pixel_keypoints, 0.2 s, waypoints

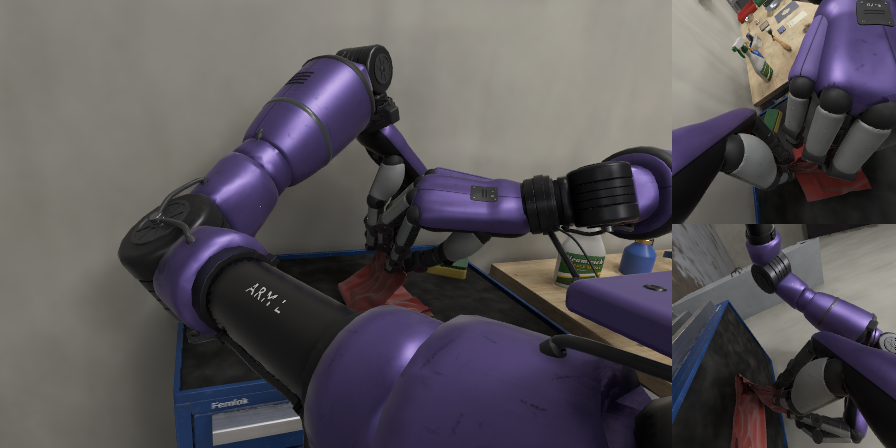R 113 67 803, -44 53 72, -87 -46 -19, 0, tips 25 66 219, 37 89 220, 7 92 219, -22 88 213, -48 91 191. L 92 34 912, -31 92 25, -84 -14 -53, 0, tips 25 -67 219, 37 -90 220, 7 -85 218, -22 -88 213, -48 -92 191. Camera 431, 5 -95 -32

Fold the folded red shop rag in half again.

R610510520573566513565558513t502509498i500497499m500501500r500501500l500501500 L572452515546530511554533511t503481494i499510497m500501500r500499500
